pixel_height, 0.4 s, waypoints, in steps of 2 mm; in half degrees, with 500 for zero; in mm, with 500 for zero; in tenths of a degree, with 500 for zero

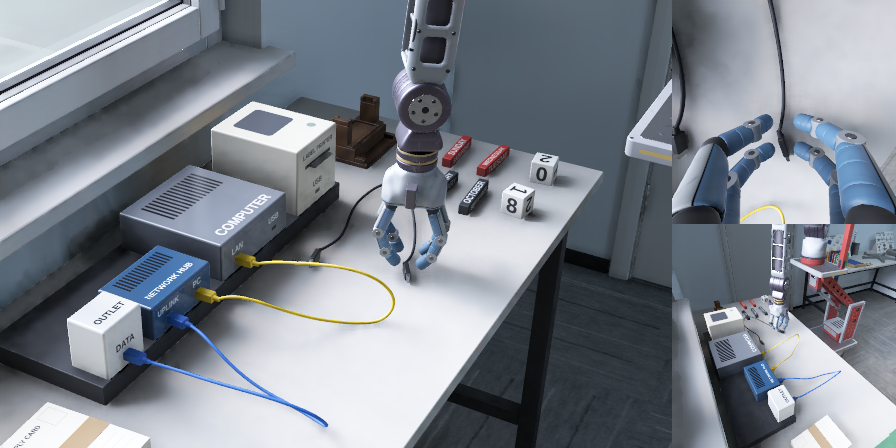R 133 892 1424, 0 100 0, 98 0 -19, 22, tips 19 -19 146, 18 19 146, -18 19 147, -18 -19 146. Base. Camera 1661, 1 51 86, 100 -2 0

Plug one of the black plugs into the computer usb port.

R378218408499553499501t500500500i500500500m500499500r500500500 B500500500
